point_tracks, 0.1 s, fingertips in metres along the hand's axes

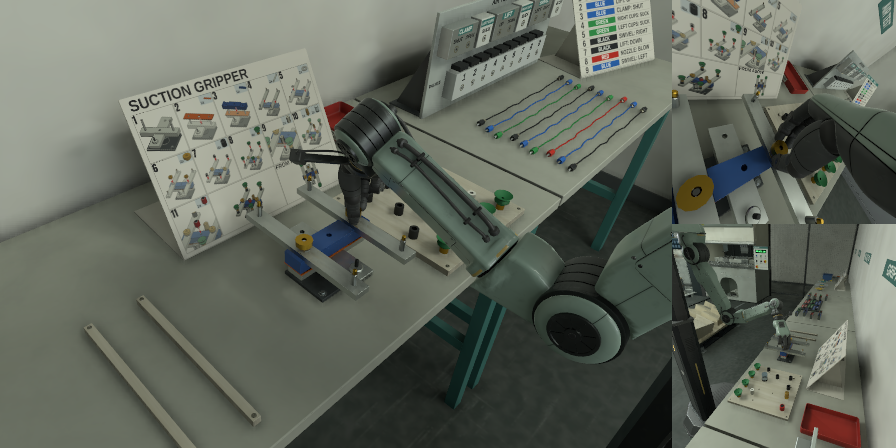R 33 -28 940, -2 76 65, 13 -65 75, 21, tips 19 36 149, 31 76 151, 8 75 150, -13 52 68. Base. Camera 669, 6 -78 -62
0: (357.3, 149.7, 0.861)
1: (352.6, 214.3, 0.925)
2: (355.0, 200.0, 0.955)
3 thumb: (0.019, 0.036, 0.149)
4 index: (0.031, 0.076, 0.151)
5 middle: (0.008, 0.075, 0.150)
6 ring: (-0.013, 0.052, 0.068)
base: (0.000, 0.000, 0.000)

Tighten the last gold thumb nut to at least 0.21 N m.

0: (354.9, 148.7, 0.863)
1: (349.5, 210.8, 0.931)
2: (355.5, 202.8, 0.949)
3 thumb: (0.021, 0.042, 0.147)
4 index: (0.030, 0.071, 0.149)
5 middle: (0.008, 0.073, 0.149)
